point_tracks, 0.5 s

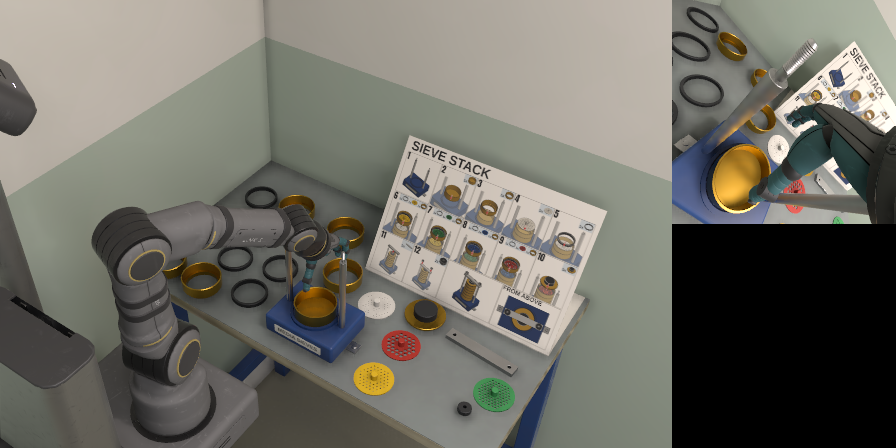R -23 90 1541, -1 76 65, 56 -53 64, 81, tips 13 -17 100, 18 95 100, 3 96 101. Base. Camera 1207, 1 -76 -65
0: (323.2, 221.9, 1.463)
1: (307.5, 285.2, 1.509)
2: (337.6, 255.4, 1.573)
3: (0.013, -0.017, 0.100)
4: (0.018, 0.095, 0.100)
5: (0.003, 0.096, 0.101)
base: (0.000, 0.000, 0.000)

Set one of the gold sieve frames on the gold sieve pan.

0: (341.2, 202.1, 1.539)
1: (315.1, 251.3, 1.610)
2: (364.4, 245.8, 1.625)
3: (0.013, -0.017, 0.099)
